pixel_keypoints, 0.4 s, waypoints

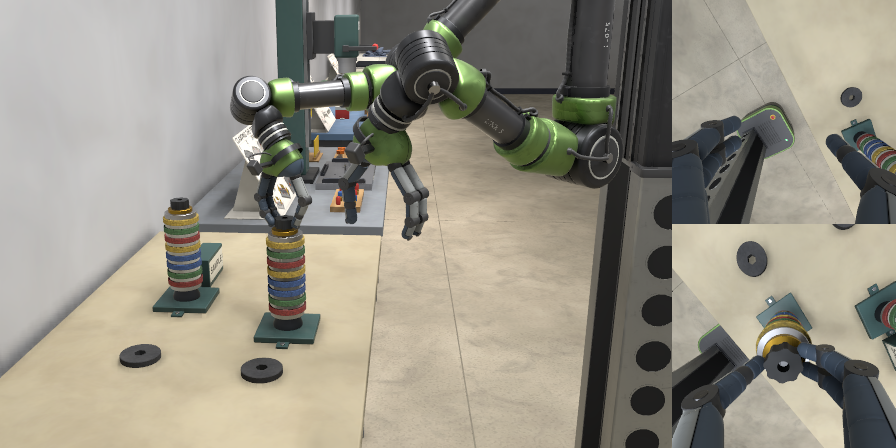R -101 -11 1384, 2 96 28, -83 -14 54, 34, tips 0 -28 146, 12 22 147, -12 24 147. L 66 -5 1044, 1 95 30, -79 -18 59, 90, tips 0 54 145, 12 -53 146, -12 -53 147. Base. Camera 631, -1 -96 -29

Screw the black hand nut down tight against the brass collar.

R445402500451495499445488501t500512496i500494498m500491498 L545373501513484502577504499t500500500i500500500m500500500 B500500500
